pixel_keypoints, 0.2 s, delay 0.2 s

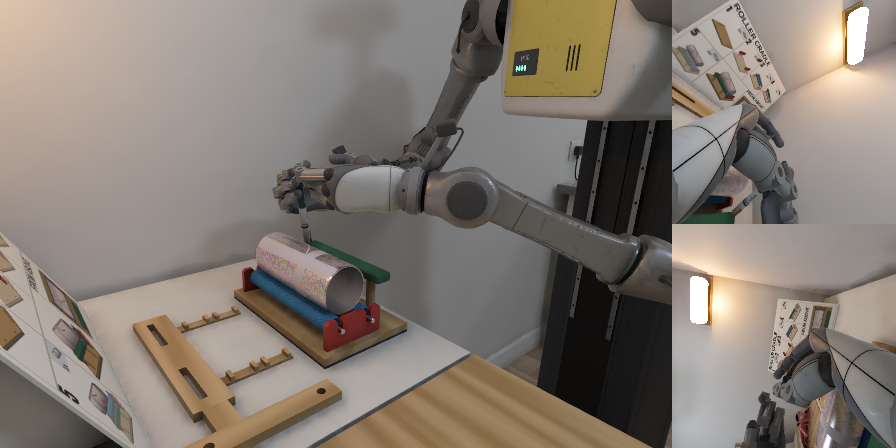R -60 -78 723, 7 -13 -99, -96 27 -11, 5, tips 17 40 134, 25 61 135, 6 61 135, -11 62 131. L -27 -97 671, -55 -38 75, 84 -28 47, 20, tips 16 -25 122, 17 -76 124, 7 -47 80, -11 -44 72. Base. Camera 351, 1 -96 -28

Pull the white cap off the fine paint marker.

R464450500469427500457430500t500500500i500500500m500500500r500499500 L534441510497413515473424510t500501500i500501500m500500500r500500500 B500500500
